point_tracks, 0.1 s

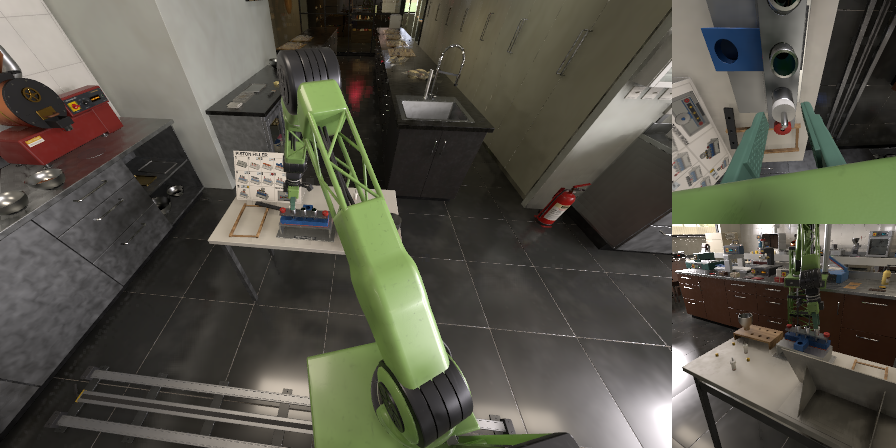R -219 -91 1124, -16 71 68, 16 70 -69, 43. Base. Camera 938, 0 -69 -72
0: (292.1, 185.1, 1.042)
1: (291.2, 200.8, 1.146)
2: (291.5, 209.0, 1.102)
base: (0.000, 0.000, 0.000)

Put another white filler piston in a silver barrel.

0: (297.7, 180.6, 1.031)
1: (296.8, 196.8, 1.137)
2: (297.1, 204.9, 1.093)
